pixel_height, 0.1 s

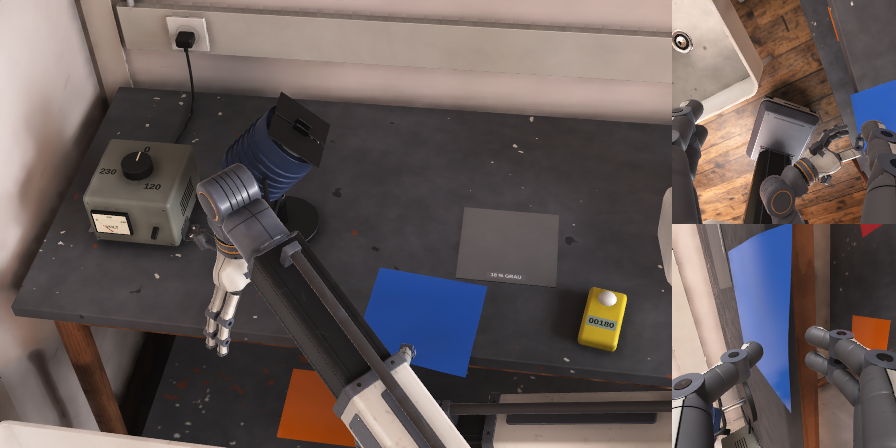R 40 1435 1016, 23 50 83, -13 87 -48, 35, tips 0 -26 145, 12 26 147, -12 26 147. L -194 1194 959, 0 100 0, 63 0 78, 126, tips 0 75 145, 12 -74 147, -12 -74 147. Camera 1453, -4 73 69, 100 6 0

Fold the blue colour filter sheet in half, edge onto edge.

R407367017500500500501t500500500i500500500m500500500 L250310259
